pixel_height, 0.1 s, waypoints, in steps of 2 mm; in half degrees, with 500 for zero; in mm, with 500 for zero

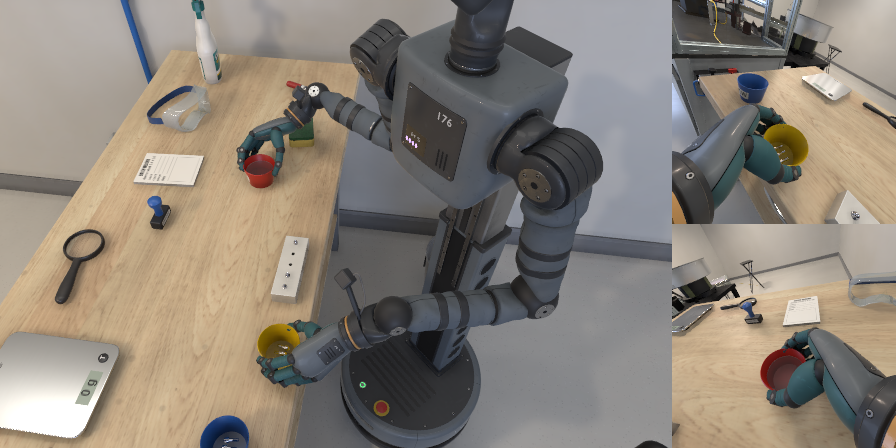R -182 816 874, -18 63 -75, -97 0 23, 65, tips 15 8 124, 21 87 125, 4 87 125, -12 84 122, -27 83 109. L -101 816 414, -67 60 43, 55 0 84, 65, tips 15 -7 124, 21 -88 125, 4 -87 125, -12 -83 122, -27 -84 109. Camera 1718, 0 76 65, 100 0 0

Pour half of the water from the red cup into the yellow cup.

R258165456500500500486t501518499i500489500m500494499r500497500l500500500 L278343451500500500486t501482499i500511500m500505499r500503500
